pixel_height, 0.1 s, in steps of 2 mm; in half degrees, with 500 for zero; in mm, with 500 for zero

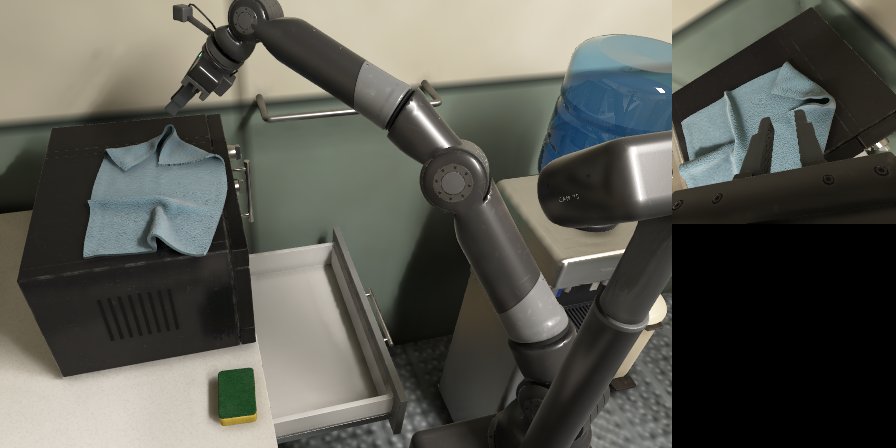R -266 498 898, -68 73 6, 8 0 100, 26. Camera 1824, 3 65 76, 100 -4 0

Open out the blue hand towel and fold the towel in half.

R174120640500499496500
